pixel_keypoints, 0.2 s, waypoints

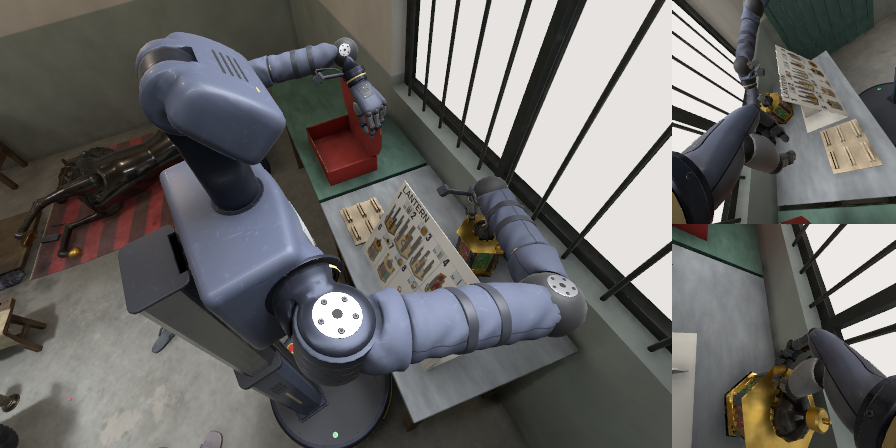R 397 -28 936, 16 64 75, 29 -76 59, 14, tips 15 31 124, 24 58 125, 7 61 125, -10 40 64, -21 39 58. L 98 -274 951, 17 63 75, -50 -60 62, 7, tips 16 -31 125, 16 -62 126, 7 -44 74, -10 -40 66, -21 -39 59. Base. Camera 1733, -14 -59 -79

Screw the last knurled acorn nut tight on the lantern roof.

R640439499632487506635480494t501512497i499496498m500494497r500500497l501500497 L527305501530360498533364504t500501500i501499500m500500499r500500500l501500499 B500500500
